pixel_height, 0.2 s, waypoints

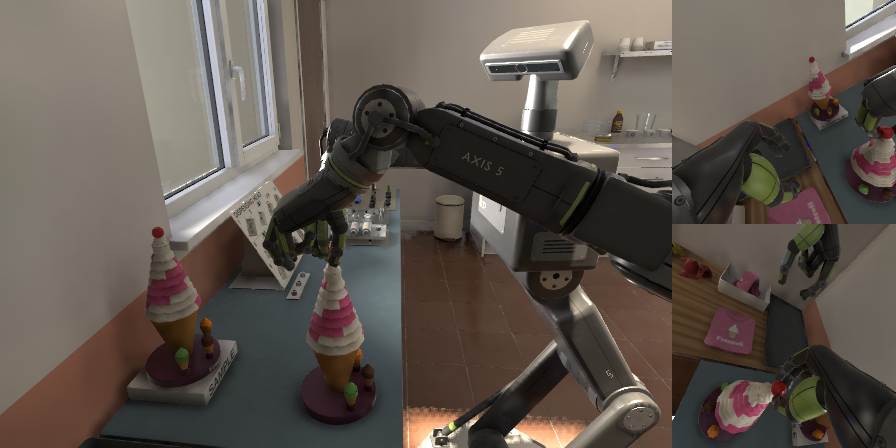R -26 307 682, 0 100 -1, -51 -1 -86, 15, tips 15 31 124, 23 63 125, 6 59 125, -10 43 56, -22 42 51. L -43 233 495, 2 98 18, 100 0 -10, 44, tips 15 -17 124, 24 -76 126, 6 -76 125, -10 -40 66, -21 -39 60. Base. Camera 648, -1 35 94, 100 4 0

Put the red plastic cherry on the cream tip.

R325246347500500500485t501510497i499493498m500496498r500500500l501499501 L311257415500500500501t500500500i500500500m500499500r500500500l500500500 B500500500
